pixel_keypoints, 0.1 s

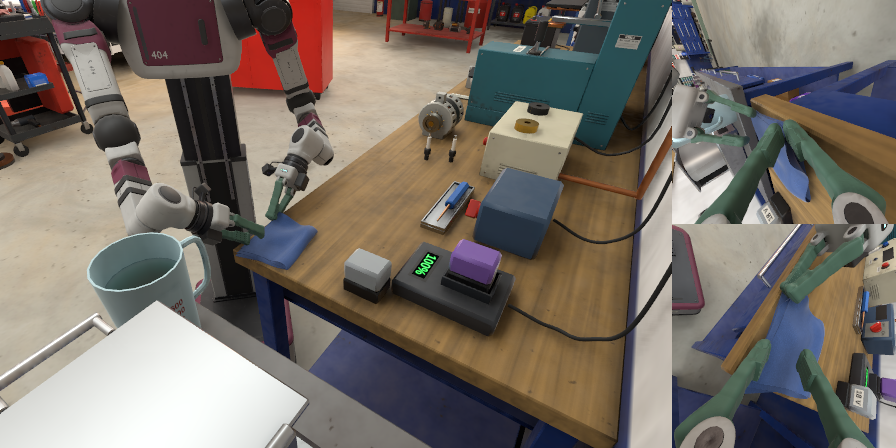R -190 23 877, 63 28 72, 77 -32 -55, 34. L -154 -21 964, -37 91 -20, 21 29 93, 2. Camera 1453, 0 -81 -59

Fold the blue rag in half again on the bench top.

R368492499406522501424508497 L456423500439488497436486504
